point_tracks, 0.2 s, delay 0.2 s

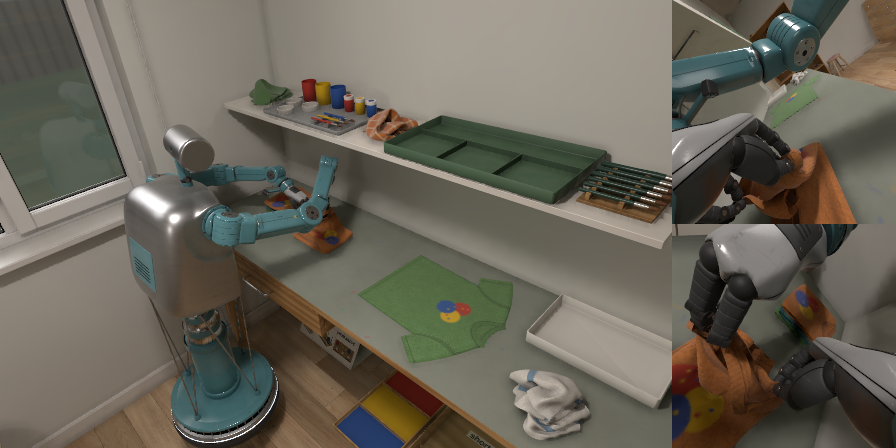R -38 -69 1959, 34 87 37, -61 -10 79, 0, tips 16 46 121, 21 58 126, 6 57 125. L -128 -27 1891, 29 91 31, -75 1 66, 0, tips 13 -47 121, 21 -56 125, 1 -54 125. Base. Camera 1875, -9 -85 -52
0: (316.3, 181.7, 1.914)
1: (327.6, 207.0, 1.951)
2: (324.8, 206.7, 1.966)
3: (0.016, 0.046, 0.121)
4: (0.021, 0.058, 0.126)
5: (0.006, 0.057, 0.125)
10: (294.8, 189.4, 1.854)
11: (302.3, 216.4, 1.897)
12: (305.7, 216.3, 1.884)
13: (0.013, -0.047, 0.121)
14: (0.021, -0.056, 0.125)
15: (0.001, -0.054, 0.125)
base: (0.000, 0.000, 0.000)

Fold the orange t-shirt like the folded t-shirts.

0: (305.7, 188.5, 1.965)
1: (323.5, 210.0, 1.982)
2: (321.3, 210.8, 1.999)
3: (0.021, 0.076, 0.104)
4: (0.020, 0.031, 0.112)
5: (0.005, 0.044, 0.119)
10: (286.9, 194.2, 1.911)
11: (297.5, 220.5, 1.937)
12: (300.4, 219.6, 1.922)
13: (0.021, -0.078, 0.102)
14: (0.019, -0.029, 0.111)
15: (0.005, -0.041, 0.118)
